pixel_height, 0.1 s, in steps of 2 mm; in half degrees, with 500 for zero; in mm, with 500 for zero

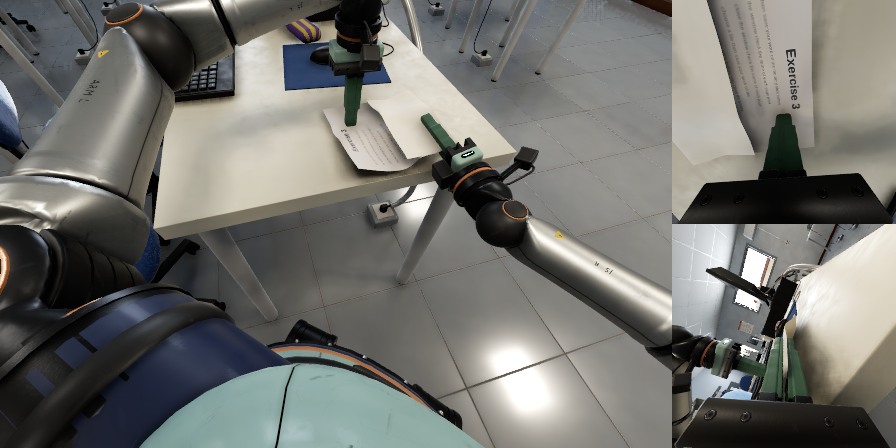R 168 307 429, -27 0 96, 29 95 9, 3. L 29 329 475, -2 100 1, -97 -2 -26, 0. Camera 1083, 0 83 56, 100 0 0

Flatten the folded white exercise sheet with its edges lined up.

R427123388500500500509 L350119375500500500501
